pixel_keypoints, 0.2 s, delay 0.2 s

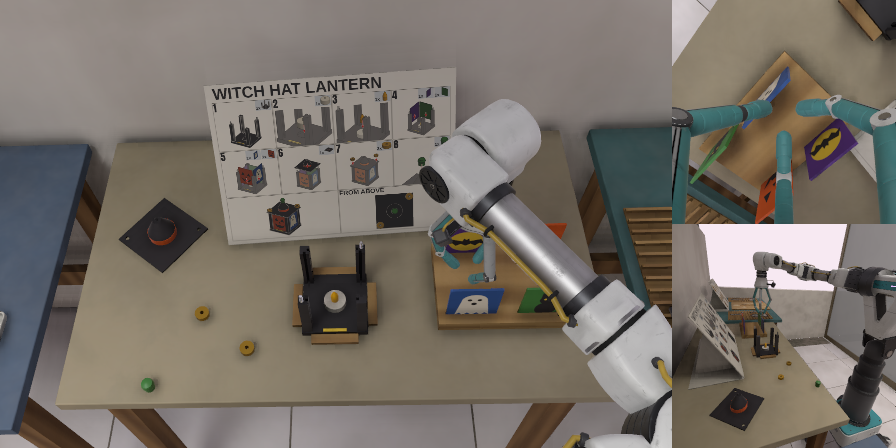R 203 64 1014, 5 55 83, -22 -81 55, 26, tips 0 -19 200, 17 10 199, -17 10 199. Base. Camera 1048, -4 -55 -83

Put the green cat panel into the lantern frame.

R723495486709583486701539489t500500500i500500500m500500500 B500500500
